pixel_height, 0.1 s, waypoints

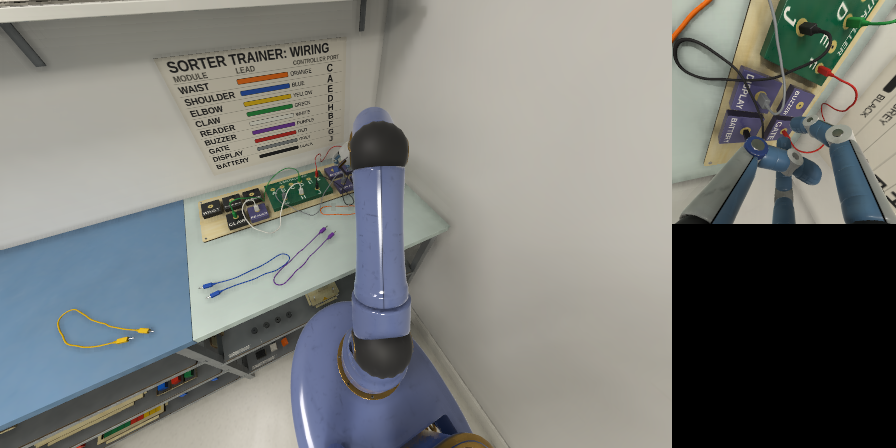R 32 538 745, -23 85 48, -32 -53 78, 25, tips 0 28 102, 15 8 146, -15 8 147. Base. Camera 654, 0 77 64, 100 0 0

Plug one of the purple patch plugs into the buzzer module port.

R341168122486477492499t500500500i500500500m500499500 B500500500
